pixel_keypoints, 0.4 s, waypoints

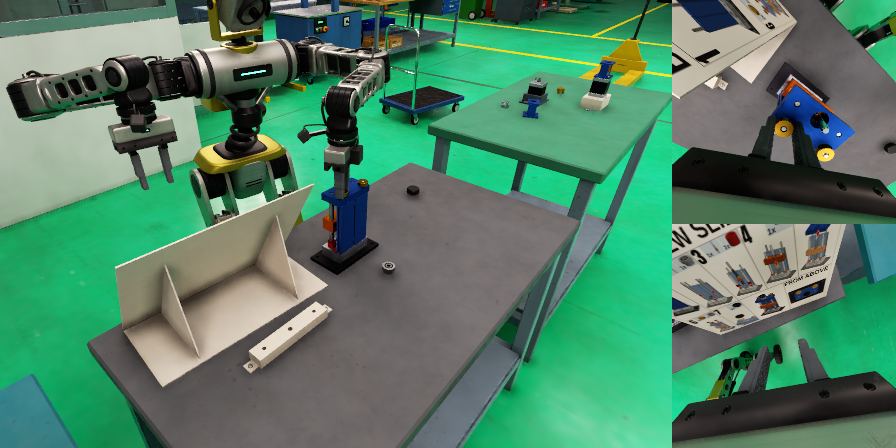R -368 -90 887, 8 89 45, -81 32 -49, 40. L 14 -79 1013, 1 84 55, 32 -52 79, 24. Base. Camera 703, 0 -84 -55

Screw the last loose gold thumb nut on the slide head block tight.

R305346500 L505377500512447487499450512
